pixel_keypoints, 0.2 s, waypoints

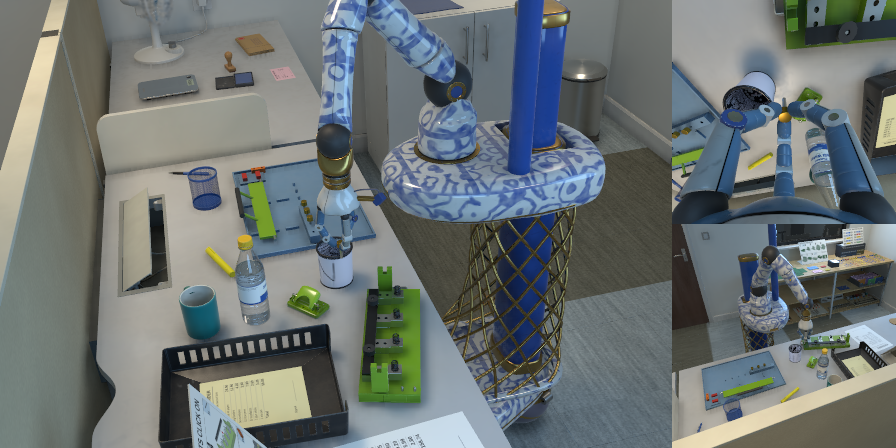R 10 39 1708, 5 84 55, -64 45 -63, 10, tips 0 -12 146, 12 7 146, -12 7 146. Base. Camera 1106, -6 -84 -54

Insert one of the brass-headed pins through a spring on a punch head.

R511476469516544468510550471t500511495i488493493m514491492 B500500500
